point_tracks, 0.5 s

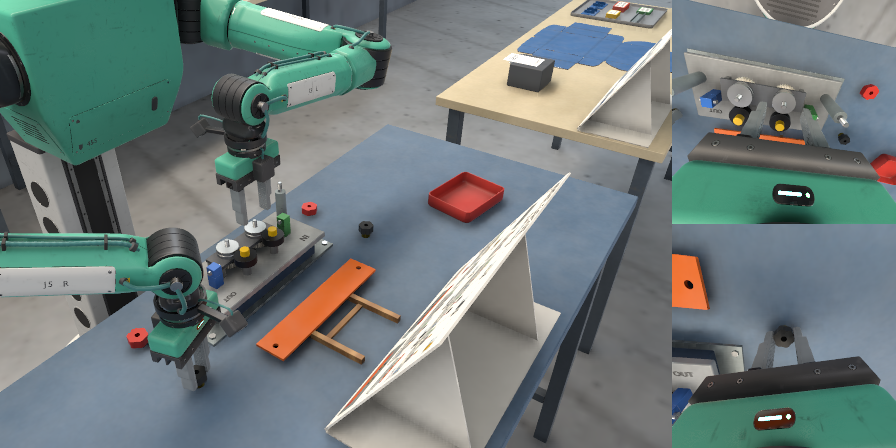R -208 221 887, 1 82 57, -33 54 -77, 28. L -147 -25 1062, 1 82 57, 58 -47 67, 51. Base. Camera 713, -1 -82 -57
0: (182.5, 312.1, 0.818)
1: (203.1, 360.0, 0.905)
2: (186.6, 383.5, 0.868)
10: (246.0, 148.7, 0.993)
11: (265.5, 200.0, 1.085)
12: (238.9, 218.1, 1.038)
base: (0.000, 0.000, 0.000)

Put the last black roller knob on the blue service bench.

0: (182.5, 312.1, 0.818)
1: (205.5, 356.4, 0.911)
2: (183.9, 387.3, 0.863)
10: (247.3, 156.1, 1.002)
11: (266.5, 206.3, 1.094)
12: (240.2, 224.6, 1.047)
